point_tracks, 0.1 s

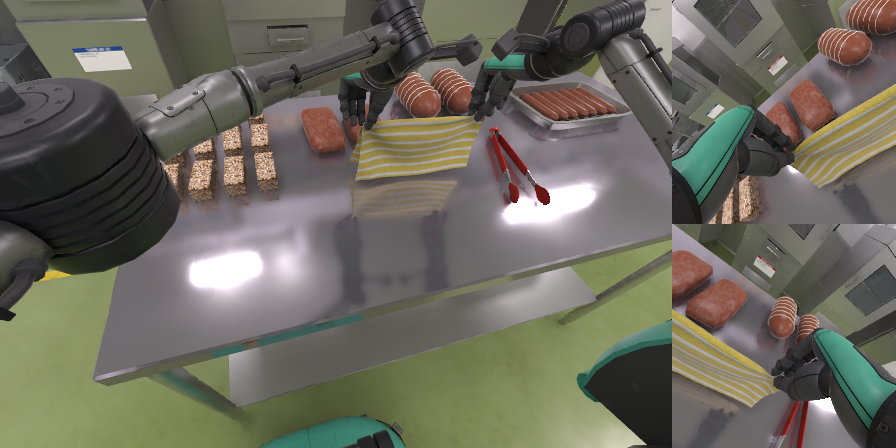R 281 -221 565, -5 53 84, -15 -84 52, 0, tips 15 41 125, 23 50 125, 4 51 125, -13 47 122, -27 49 110. L 61 -195 539, -6 53 85, 15 84 -52, 0, tips 15 -41 125, 23 -52 126, 4 -51 125, -13 -47 122, -28 -49 110. Camera 427, 4 -64 -76
0: (512.1, 47.5, 0.464)
1: (479.2, 114.6, 0.560)
2: (475.0, 108.1, 0.570)
3: (0.015, 0.041, 0.125)
4: (0.023, 0.050, 0.125)
5: (0.004, 0.051, 0.125)
6: (-0.013, 0.047, 0.122)
7: (-0.027, 0.049, 0.110)
10: (379.6, 54.1, 0.437)
11: (368.6, 123.1, 0.534)
12: (366.3, 116.2, 0.544)
13: (0.015, -0.041, 0.125)
14: (0.023, -0.052, 0.126)
15: (0.004, -0.051, 0.125)
16: (-0.013, -0.047, 0.122)
17: (-0.028, -0.049, 0.110)

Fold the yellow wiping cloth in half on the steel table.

0: (512.0, 47.7, 0.464)
1: (479.1, 114.7, 0.560)
2: (475.0, 108.2, 0.571)
3: (0.017, 0.065, 0.114)
4: (0.019, 0.038, 0.121)
5: (0.005, 0.045, 0.122)
10: (379.6, 54.3, 0.438)
11: (368.6, 123.2, 0.534)
12: (366.3, 116.3, 0.545)
13: (0.018, -0.066, 0.114)
14: (0.019, -0.038, 0.120)
15: (0.005, -0.047, 0.122)
16: (-0.012, -0.048, 0.122)
17: (-0.027, -0.050, 0.109)
